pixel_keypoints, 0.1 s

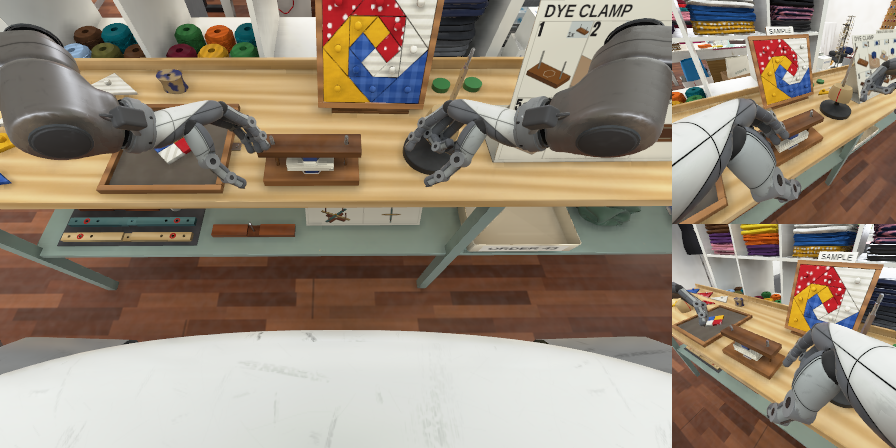R 140 -105 483, -55 52 65, -27 -85 45, 39, tips 12 13 134, 16 88 135, 7 47 80, -11 43 72. L -141 -102 481, 56 52 65, -26 85 -45, 62, tips 12 -12 134, 25 -90 135, 7 -90 135, -11 -90 132. Base. Head 0 62. Camera 1390, 0 -47 -88

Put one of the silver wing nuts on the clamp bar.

R647319501592426498577382503t500500500i500499500m500500500r500500499 L350321500403435500423379500t500500500i500499500m500499500r500499499 B501459500 E500499
